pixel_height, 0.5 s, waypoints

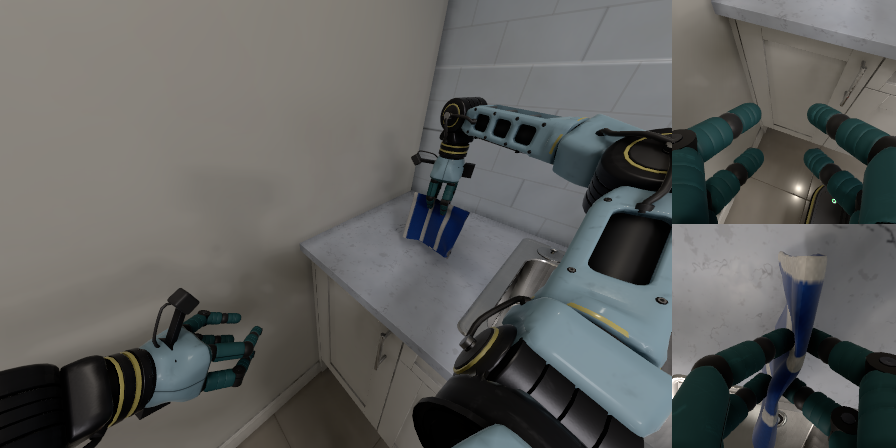R 271 287 526, 0 100 0, 56 0 83, 1, tips 18 0 129, 19 17 130, -19 2 129, -19 -15 130. L -152 342 198, 39 62 68, 87 0 -49, 30, tips 19 23 131, 19 -23 131, -19 -23 131, -19 23 131. Camera 452, 0 55 84, 100 0 0

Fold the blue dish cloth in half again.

R427219134515500483499t500504498i500494498m500493496r500506498 L239336111i500500500m500499500r500500500
